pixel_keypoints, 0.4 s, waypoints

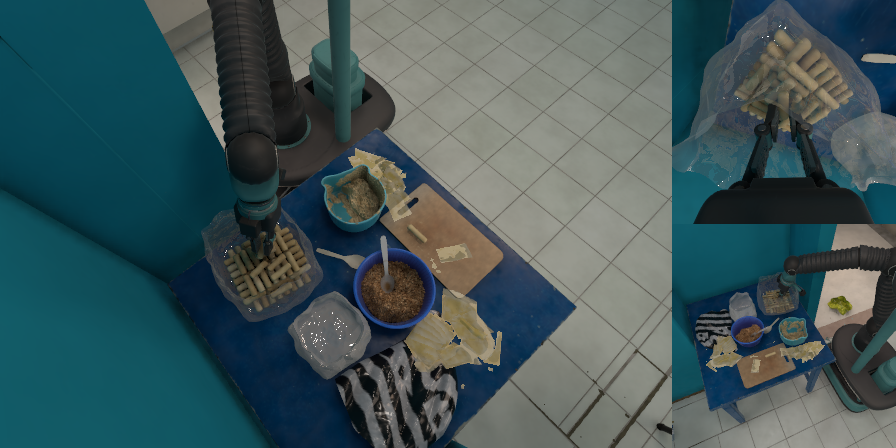R -149 43 749, -9 61 78, 96 26 -9, 13. Camera 764, -4 -41 -91

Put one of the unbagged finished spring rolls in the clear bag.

R421470501416524502435532501
